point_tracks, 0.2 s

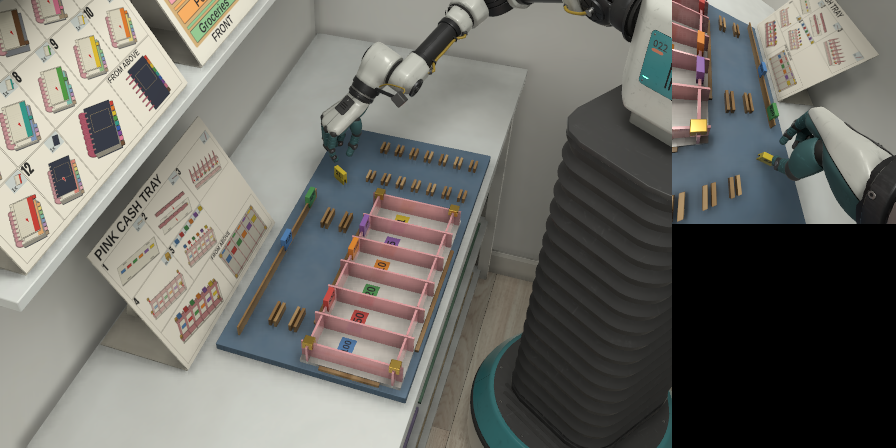R 14 -157 1814, 0 72 69, -85 36 -38, 10, tips 15 29 124, 15 65 126, 6 43 74, -10 40 66, -21 39 60. Base. Camera 1261, -2 -71 -70
0: (341.8, 109.4, 1.731)
1: (347.1, 150.8, 1.820)
2: (335.7, 155.2, 1.809)
3: (0.015, 0.029, 0.124)
4: (0.015, 0.065, 0.126)
5: (0.006, 0.043, 0.074)
6: (-0.010, 0.040, 0.066)
7: (-0.021, 0.039, 0.060)
base: (0.000, 0.000, 0.000)

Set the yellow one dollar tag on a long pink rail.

0: (340.3, 115.0, 1.754)
1: (345.7, 155.6, 1.843)
2: (334.5, 160.3, 1.831)
3: (0.015, 0.030, 0.124)
4: (0.015, 0.064, 0.126)
7: (-0.021, 0.039, 0.059)
